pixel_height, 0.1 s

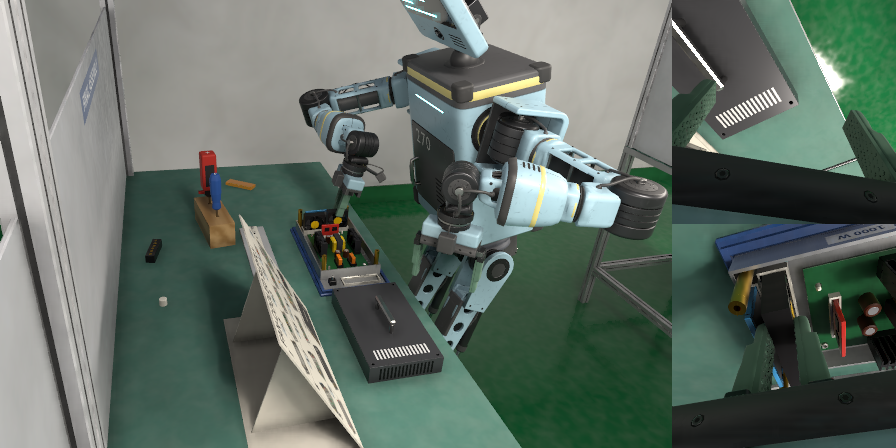R 49 725 1472, -26 97 -3, 27 4 -96, 19. L 257 622 979, -1 100 -1, 90 0 -44, 110. Base. Camera 806, 3 46 89, 100 -6 0

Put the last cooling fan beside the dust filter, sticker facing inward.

R337211075500500500481 L443276184 B500500500
